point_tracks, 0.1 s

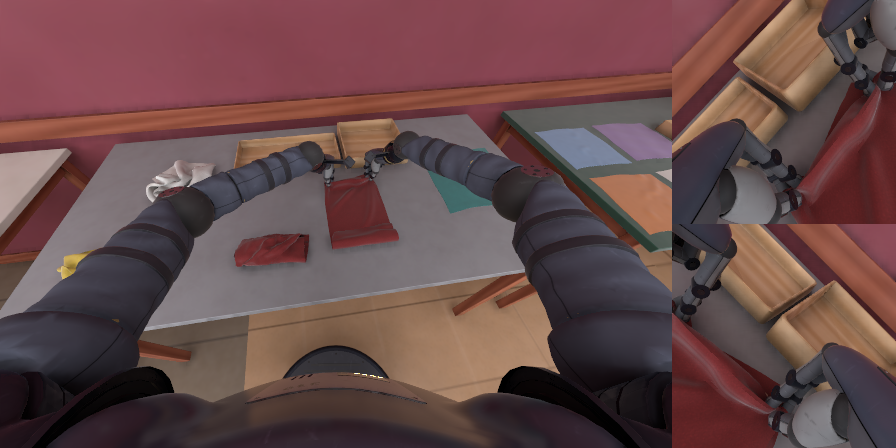R 124 -174 813, -6 58 81, -41 -76 51, 0, tips 15 39 125, 25 51 126, 6 53 126, -10 42 57, -22 41 52. L -25 -154 795, 5 55 84, -18 83 -53, 0, tips 15 -35 125, 24 -48 125, 7 -50 126, -10 -43 56, -22 -42 51. Base. Head 0 54. Camera 584, 0 -58 -81
0: (376.0, 146.7, 0.715)
1: (370.4, 176.8, 0.808)
2: (367.7, 173.2, 0.818)
3: (0.015, 0.039, 0.125)
4: (0.025, 0.051, 0.126)
5: (0.006, 0.053, 0.126)
6: (-0.010, 0.042, 0.057)
7: (-0.022, 0.041, 0.052)
10: (325.0, 152.2, 0.695)
11: (327.4, 181.7, 0.790)
12: (328.5, 177.6, 0.800)
13: (0.015, -0.035, 0.125)
14: (0.024, -0.048, 0.125)
15: (0.007, -0.050, 0.126)
16: (-0.010, -0.043, 0.056)
17: (-0.022, -0.042, 0.051)
base: (0.000, 0.000, 0.000)
head: (-0.001, 0.950)

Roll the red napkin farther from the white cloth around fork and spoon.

0: (374.3, 144.5, 0.722)
1: (372.3, 179.2, 0.801)
2: (363.3, 167.0, 0.838)
3: (0.015, 0.011, 0.125)
4: (0.025, 0.081, 0.126)
5: (0.006, 0.079, 0.126)
6: (-0.010, 0.041, 0.062)
7: (-0.021, 0.039, 0.059)
10: (324.7, 152.3, 0.695)
11: (327.1, 181.8, 0.790)
12: (328.2, 177.6, 0.801)
13: (0.016, -0.050, 0.120)
14: (0.022, -0.043, 0.123)
15: (0.006, -0.043, 0.122)
16: (-0.010, -0.043, 0.055)
17: (-0.021, -0.041, 0.052)
